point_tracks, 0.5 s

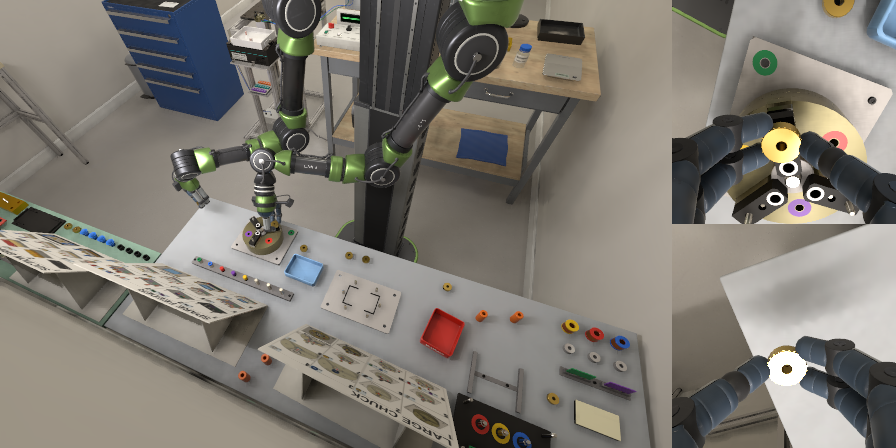R -506 -84 1184, 4 58 81, 82 45 -36, 17, tips 0 -17 145, 12 16 147, -12 17 146. L -209 0 1076, 5 57 82, -13 81 -56, 16, tips 0 17 145, 12 -16 146, -12 -16 146. Base. Camera 1808, -4 -58 -81
0: (184.5, 177.8, 1.086)
1: (195.1, 198.2, 1.190)
2: (201.6, 202.4, 1.177)
3: (0.000, -0.017, 0.145)
4: (0.012, 0.016, 0.147)
5: (-0.012, 0.017, 0.146)
10: (265.0, 200.4, 0.978)
11: (271.8, 227.3, 1.066)
12: (274.4, 218.6, 1.086)
13: (0.000, 0.017, 0.145)
14: (0.012, -0.016, 0.146)
15: (-0.012, -0.016, 0.146)
base: (0.000, 0.000, 0.000)

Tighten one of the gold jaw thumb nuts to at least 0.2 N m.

0: (184.5, 177.8, 1.086)
1: (196.4, 199.0, 1.187)
2: (200.3, 201.5, 1.179)
3: (0.000, -0.008, 0.142)
4: (0.012, 0.008, 0.143)
5: (-0.012, 0.009, 0.144)
10: (265.0, 200.5, 0.979)
11: (271.1, 225.3, 1.072)
12: (274.9, 220.8, 1.082)
13: (0.000, 0.003, 0.140)
14: (0.012, -0.005, 0.142)
15: (-0.012, -0.004, 0.143)
